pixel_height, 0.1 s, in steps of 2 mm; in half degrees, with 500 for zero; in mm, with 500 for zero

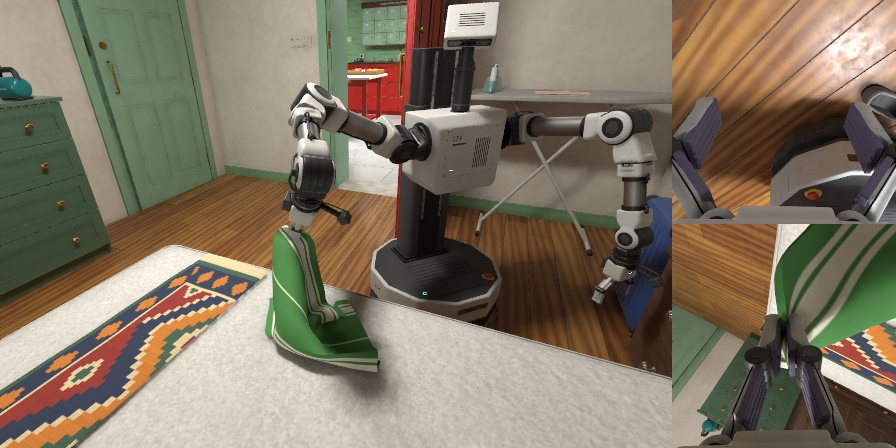R -109 394 754, -28 82 49, -21 45 -87, 4. L 836 715 865, 0 100 0, -94 0 -33, 96. Camera 1122, -1 45 89, 100 3 0

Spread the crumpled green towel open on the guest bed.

R299240342513494496496 L608297203500500500500
